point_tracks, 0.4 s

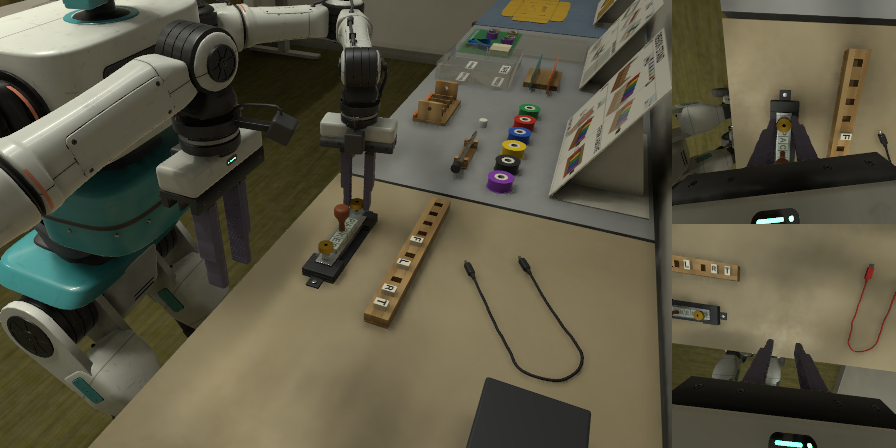R -131 50 670, 1 82 58, -42 52 -74, 39. L 40 -44 1029, 0 82 57, 97 14 -20, 26. Base. Camera 613, 0 -82 -57
0: (215.9, 179.8, 0.601)
1: (242.0, 250.1, 0.692)
2: (214.8, 277.9, 0.648)
10: (357.6, 142.9, 0.960)
11: (368.2, 201.6, 1.025)
12: (344.5, 198.5, 1.034)
base: (0.000, 0.000, 0.000)

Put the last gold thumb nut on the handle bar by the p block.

0: (216.0, 179.8, 0.601)
1: (242.0, 250.1, 0.692)
2: (214.8, 277.8, 0.648)
10: (357.8, 143.8, 0.961)
11: (367.2, 202.2, 1.026)
12: (346.0, 199.4, 1.034)
